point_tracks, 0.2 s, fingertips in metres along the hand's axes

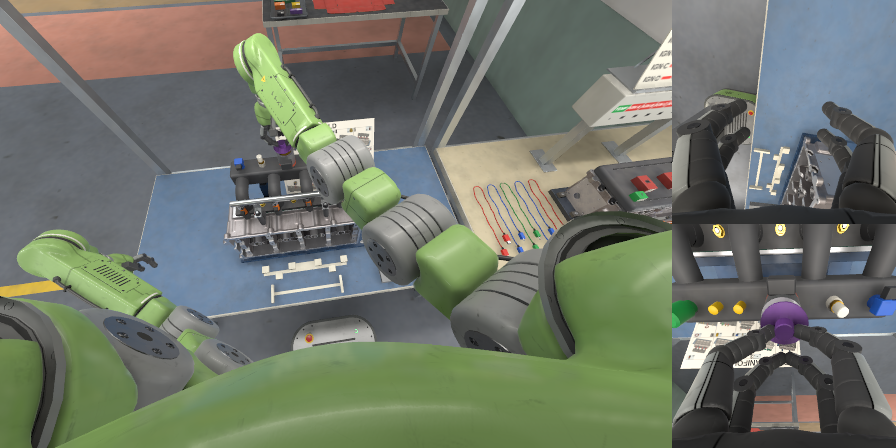R -169 -268 740, -2 29 96, -99 13 -6, 16, tips 19 -15 146, 18 17 146, -18 7 146, -18 -4 146. L -554 171 699, 0 45 89, -32 -85 43, 84, tips 18 50 146, 18 -50 147, -18 -50 147, -18 50 147. Base. Camera 939, 0 -45 -89
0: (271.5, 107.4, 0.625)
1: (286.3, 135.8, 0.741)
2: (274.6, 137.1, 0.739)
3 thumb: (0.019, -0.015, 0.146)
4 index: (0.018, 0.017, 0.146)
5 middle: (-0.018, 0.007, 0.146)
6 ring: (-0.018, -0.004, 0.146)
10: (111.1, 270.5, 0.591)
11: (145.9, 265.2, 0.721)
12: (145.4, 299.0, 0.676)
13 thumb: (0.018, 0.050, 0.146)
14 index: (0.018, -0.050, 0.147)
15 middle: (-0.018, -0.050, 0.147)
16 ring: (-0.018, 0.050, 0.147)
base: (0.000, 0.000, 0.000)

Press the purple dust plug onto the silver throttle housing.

0: (272.2, 107.5, 0.625)
1: (284.4, 136.2, 0.741)
2: (277.5, 136.9, 0.740)
3 thumb: (0.019, -0.003, 0.142)
4 index: (0.018, 0.000, 0.139)
5 middle: (-0.018, -0.011, 0.138)
6 ring: (-0.018, 0.014, 0.137)
10: (111.2, 270.5, 0.591)
11: (145.9, 265.2, 0.721)
12: (145.4, 299.1, 0.676)
